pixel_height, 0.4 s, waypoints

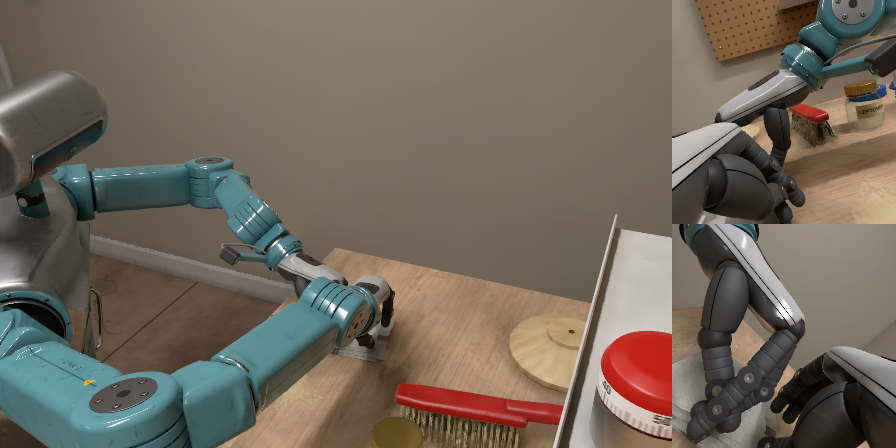R 27 608 776, 14 94 30, 39 -33 86, 25, tips 15 27 124, 21 66 126, 4 67 125. L -42 609 760, 12 83 -54, -92 30 27, 0, tips 14 -62 117, 21 -46 124, 5 -41 121. Camera 642, -2 48 88, 100 5 0

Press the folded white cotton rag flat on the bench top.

R372329033501499500500t500499500i500500500m500500500 L328341026500500500500t502513506i499500500m500493504
